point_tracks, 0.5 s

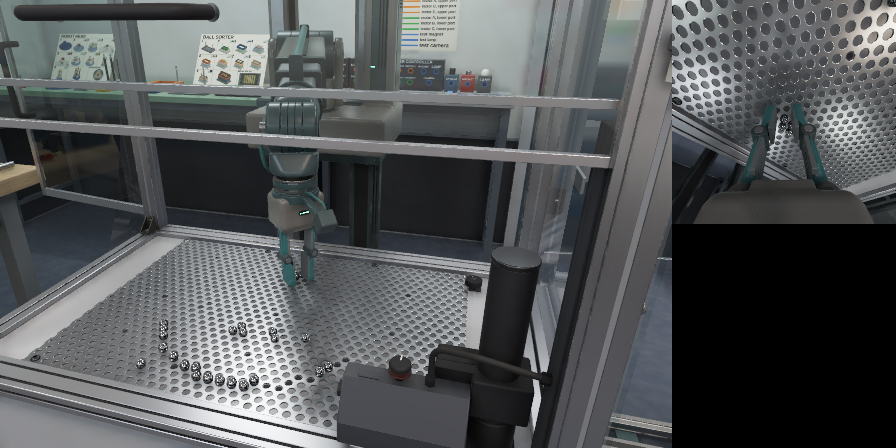R -59 76 747, 0 92 39, -85 21 -49, 19. Camera 382, 0 -92 -39
0: (294.8, 199.6, 0.700)
1: (308.3, 268.1, 0.756)
2: (286.4, 274.4, 0.737)

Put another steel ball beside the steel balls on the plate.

0: (294.9, 188.5, 0.679)
1: (309.1, 260.0, 0.734)
2: (286.0, 265.9, 0.717)
